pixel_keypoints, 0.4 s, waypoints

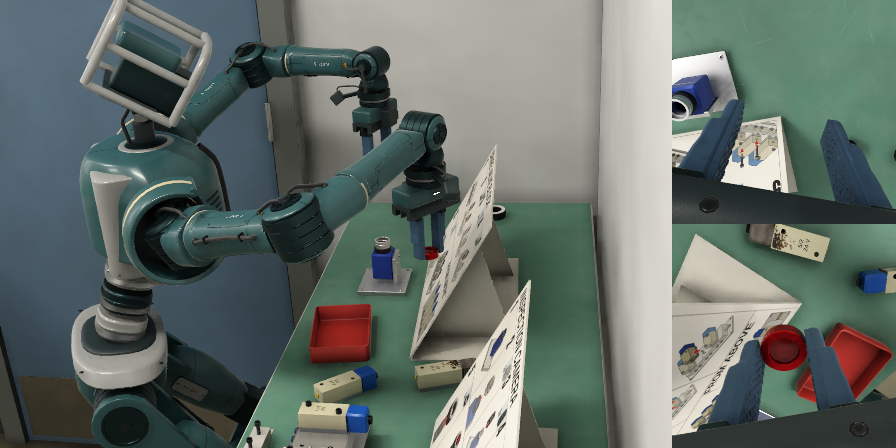R 157 41 1609, 8 91 40, -80 30 -52, 31. L 92 -143 2053, 8 91 40, 56 -37 74, 57. Base. Camera 1740, -9 -91 -40

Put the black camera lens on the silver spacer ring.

R588436500600530498582541502 L537320500550392500532409500 B534548363
